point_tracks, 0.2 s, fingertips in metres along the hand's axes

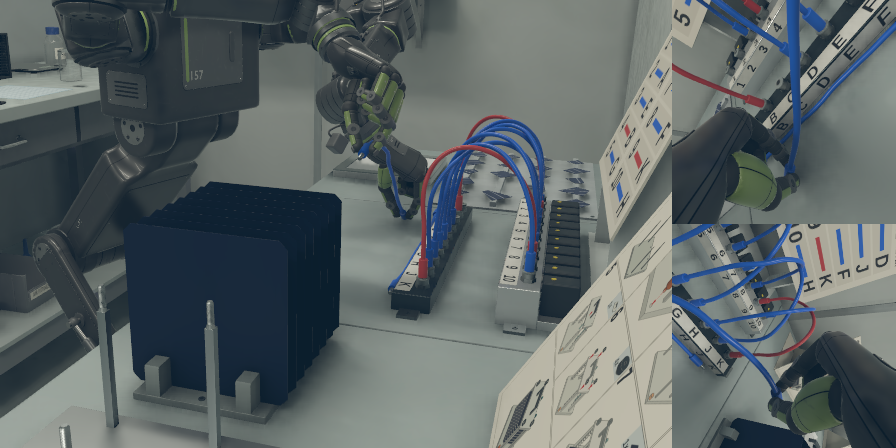R 39 -104 962, -18 95 -26, 96 11 -26, 0, tips 15 36 124, 16 57 126, 7 45 63, -10 43 56, -22 42 51. L 116 -22 1282, 6 83 56, -96 -10 25, 0, tips 16 -37 124, 17 -57 125, 7 -44 64, -10 -41 57, -21 -41 51. Base. Camera 391, 2 -95 -31
0: (380.6, 59.4, 0.992)
1: (358.1, 141.8, 0.964)
2: (373.1, 143.1, 0.959)
3 thumb: (0.015, 0.036, 0.124)
4 index: (0.016, 0.057, 0.126)
5 middle: (0.007, 0.045, 0.063)
6 ring: (-0.010, 0.043, 0.056)
7 little: (-0.022, 0.042, 0.051)
10: (401.9, 148.5, 1.215)
11: (396.7, 209.5, 1.285)
12: (408.2, 210.6, 1.280)
13 thumb: (0.016, -0.037, 0.124)
14 index: (0.017, -0.057, 0.125)
15 middle: (0.007, -0.044, 0.064)
16 ring: (-0.010, -0.041, 0.057)
17 little: (-0.021, -0.041, 0.051)
base: (0.000, 0.000, 0.000)

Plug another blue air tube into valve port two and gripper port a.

0: (380.3, 57.5, 0.994)
1: (358.8, 141.5, 0.971)
2: (373.7, 142.7, 0.966)
3 thumb: (0.017, 0.048, 0.120)
4 index: (0.018, 0.044, 0.122)
5 middle: (0.007, 0.044, 0.063)
7 little: (-0.021, 0.041, 0.051)
10: (402.3, 145.1, 1.217)
11: (397.0, 207.5, 1.284)
12: (408.6, 208.5, 1.279)
13 thumb: (0.017, -0.052, 0.119)
14 index: (0.019, -0.042, 0.119)
15 middle: (0.007, -0.046, 0.063)
16 ring: (-0.011, -0.042, 0.056)
